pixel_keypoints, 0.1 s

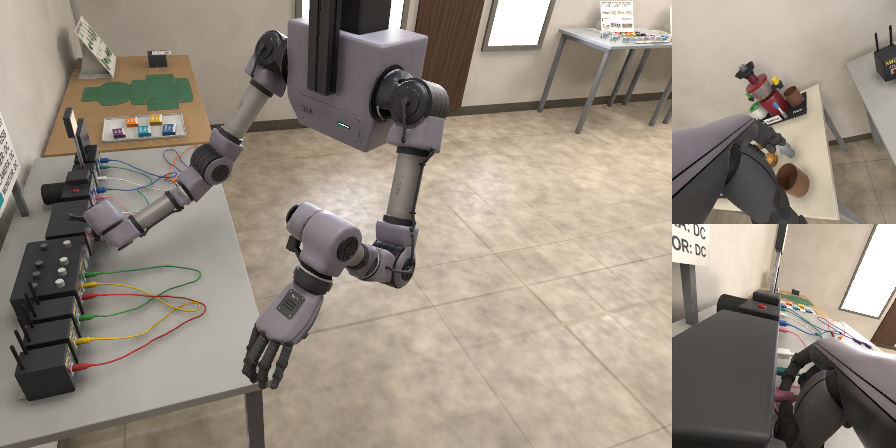R -718 32 1399, -46 65 60, -5 -69 72, 0, tips 14 37 107, 22 57 108, 5 45 62, -12 43 56, -28 40 51. L -99 218 789, -6 82 57, 68 -38 62, 96, tips 15 12 123, 26 -106 124, 5 -106 125, -16 -106 122, -40 -102 103. Base. Camera 897, 6 -82 -57

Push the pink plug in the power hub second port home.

R269474498260520496263509500t504517491i499484490m500500500r500499500l500500500 L441613499t500500500i500500500m500500500l500500500 B500500500
